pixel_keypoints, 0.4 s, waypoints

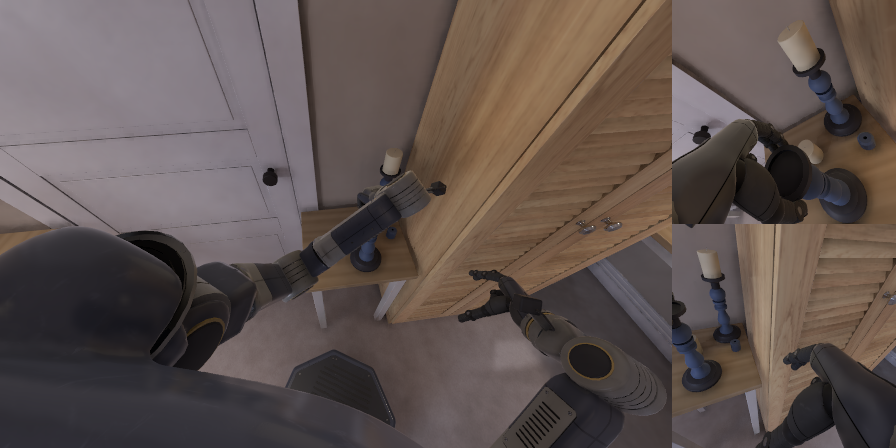R 309 164 515, -42 30 86, 54 -67 50, 96, tips 15 -12 123, 23 106 124, 6 106 125, -10 40 66, -22 39 60. L 116 -24 654, 0 59 81, 27 78 -57, 68, tips 16 -6 124, 24 -89 125, 6 -89 125, -10 -40 66, -21 -39 60. Base. Camera 1495, 0 -59 -80

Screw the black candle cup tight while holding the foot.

R693602499t500500500i500500500r500500500l500500500 L545441501535500508541473493t500488500i500508500m500506499r500500495l501499495 B500500500
